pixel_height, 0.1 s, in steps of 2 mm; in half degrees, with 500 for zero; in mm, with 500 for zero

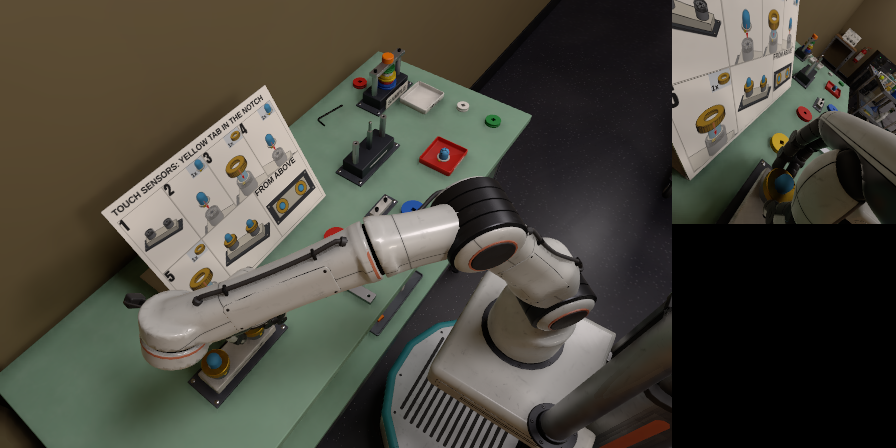R -178 832 381, -2 100 0, 50 1 87, 40, tips 23 34 177, 35 95 178, 9 97 177, -14 61 79, -31 59 72. Camera 1749, -2 81 59, 100 2 0

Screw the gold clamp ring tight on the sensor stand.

R250321458500500500485t498517497i497489497m500492498r499500500l501500500
